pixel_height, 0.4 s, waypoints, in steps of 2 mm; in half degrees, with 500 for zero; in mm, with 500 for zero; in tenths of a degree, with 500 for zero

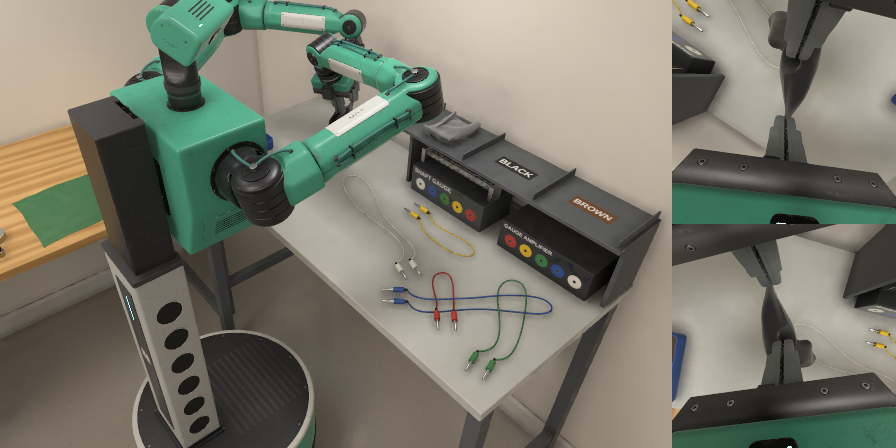R 11 817 1499, 21 95 23, 89 -8 -46, 2. L 51 817 1580, 3 99 -17, -89 10 44, 2. Base. Camera 1891, 0 64 77, 100 0 0

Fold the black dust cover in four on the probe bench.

R351106552497474496498 L357092551496474496498 B500500500
